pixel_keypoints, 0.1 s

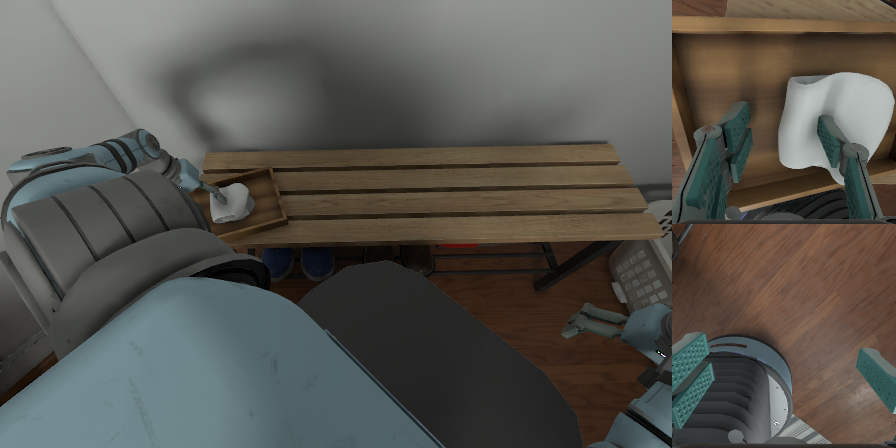R 449 217 551, 1 50 86, 72 60 -35, 120. L -319 -48 838, 26 41 87, 92 -39 -8, 60. Camera 1188, -1 -50 -86

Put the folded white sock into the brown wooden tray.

R831672500728650500813742500 L339425481383456486357473482
